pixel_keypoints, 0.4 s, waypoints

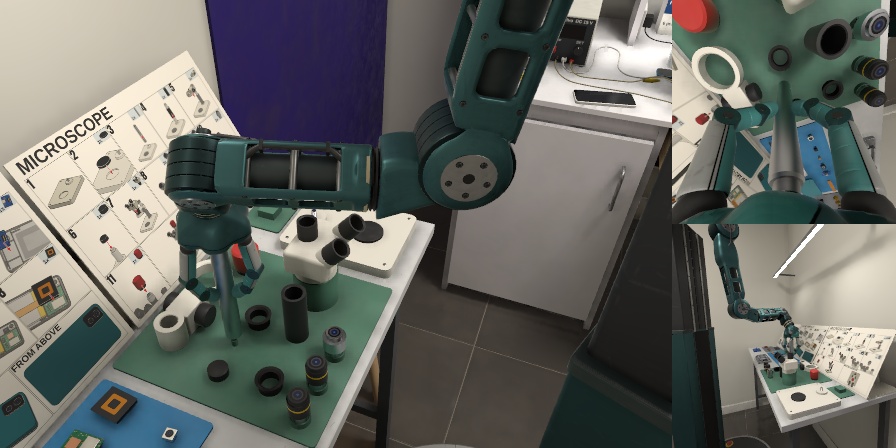R -152 83 786, 1 78 63, 22 61 -76, 18, tips 0 -17 152, 16 9 152, -15 9 152. Base. Camera 677, -1 -78 -63

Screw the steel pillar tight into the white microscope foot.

R401384538410486526413501542t500521488i471483479m529484479 B500500500
